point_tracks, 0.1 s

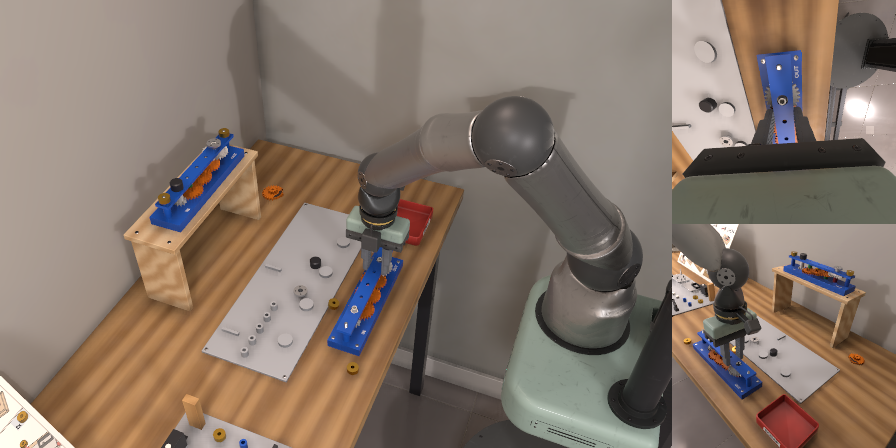R 79 81 1339, 1 75 66, 92 25 -30, 27. Camera 1025, -2 -74 -67
0: (377.0, 218.0, 1.260)
1: (363.9, 260.9, 1.346)
2: (386.5, 267.5, 1.332)

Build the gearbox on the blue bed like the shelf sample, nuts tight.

0: (377.0, 218.4, 1.262)
1: (370.3, 263.2, 1.344)
2: (379.9, 265.9, 1.338)
